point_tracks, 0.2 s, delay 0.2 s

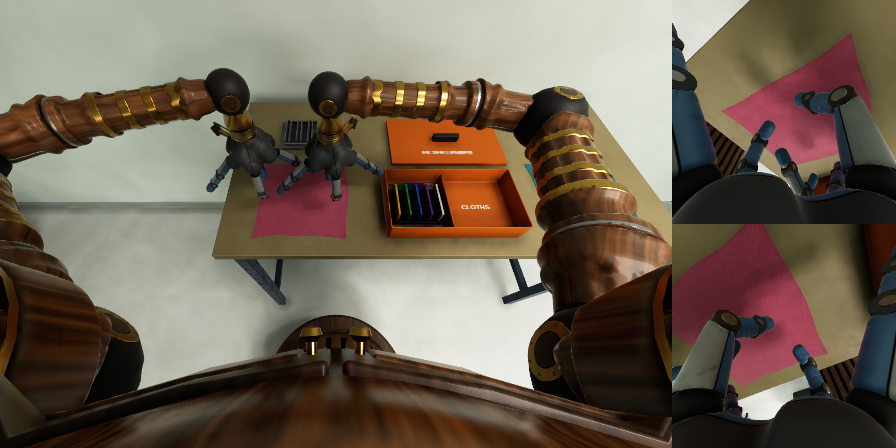R -13 -115 739, 0 48 88, 23 86 -47, 47, tips 0 -33 179, 145 0 158, 0 34 179, -145 0 158. L -211 -122 741, 0 48 88, -22 -85 47, 48, tips 0 34 179, 146 0 158, 0 -34 179, -146 0 157. Base. Head 0 61. Camera 1523, 0 -48 -88
0: (329.6, 154.5, 0.634)
1: (328.0, 175.0, 0.755)
2: (333.0, 193.0, 0.723)
3: (0.000, -0.033, 0.179)
4: (0.145, 0.000, 0.158)
5: (0.000, 0.034, 0.179)
6: (-0.145, 0.000, 0.158)
10: (251.0, 151.9, 0.635)
11: (262.0, 172.8, 0.756)
12: (264.1, 190.8, 0.725)
13: (0.000, 0.034, 0.179)
14: (0.146, 0.000, 0.158)
15: (0.000, -0.034, 0.179)
16: (-0.146, 0.000, 0.157)
base: (0.000, 0.000, 0.000)
head: (-0.001, 1.066)

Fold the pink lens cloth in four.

0: (329.9, 163.7, 0.663)
1: (328.2, 181.9, 0.784)
2: (333.1, 199.7, 0.753)
4: (0.146, 0.000, 0.158)
6: (-0.146, 0.000, 0.158)
10: (254.8, 161.0, 0.665)
11: (264.7, 179.7, 0.786)
12: (266.9, 197.3, 0.755)
14: (0.147, 0.000, 0.158)
15: (0.000, -0.033, 0.178)
